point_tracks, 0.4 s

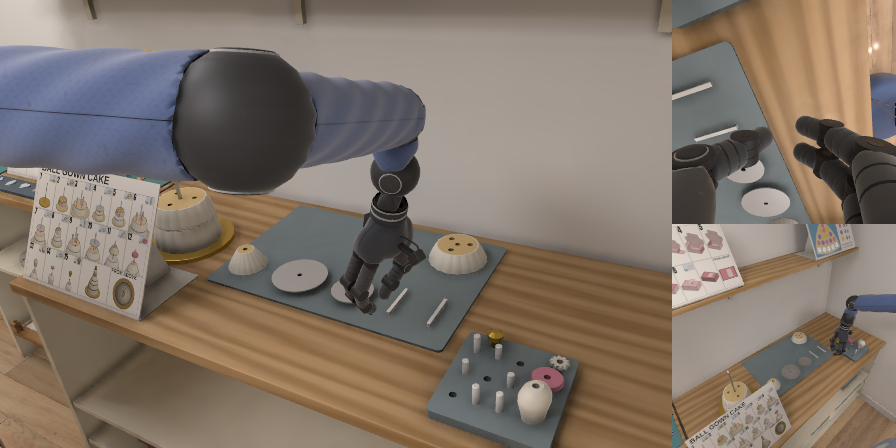R 71 128 1095, -8 79 61, -80 32 -51, 21, tips 0 -23 176, 15 21 178, -15 21 178. Base. Camera 788, -10 -87 -49
0: (382.6, 242.6, 1.022)
1: (383.0, 289.4, 1.106)
2: (365.5, 298.0, 1.084)
3: (0.000, -0.023, 0.176)
4: (0.015, 0.021, 0.178)
5: (-0.015, 0.021, 0.178)
base: (0.000, 0.000, 0.000)

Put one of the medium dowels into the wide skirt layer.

0: (428.8, 267.1, 0.967)
1: (426.5, 316.4, 1.047)
2: (409.9, 326.6, 1.024)
5: (-0.015, 0.021, 0.179)
